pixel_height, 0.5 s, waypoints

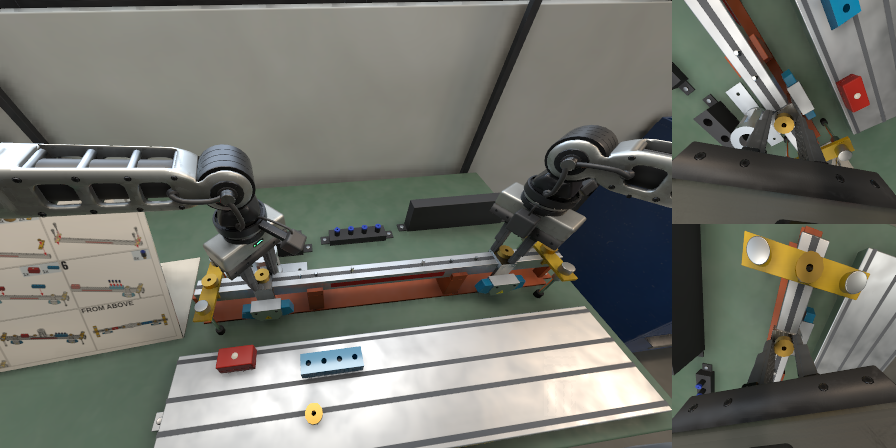R 326 391 308, 0 100 0, 58 0 -82, 25. L -130 391 254, 0 100 0, -62 0 -79, 33. Base. Head -7 46. Camera 502, 0 72 70, 100 0 0

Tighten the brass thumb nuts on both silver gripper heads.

R505250111500594500475 L261274111500428500500 B500500500
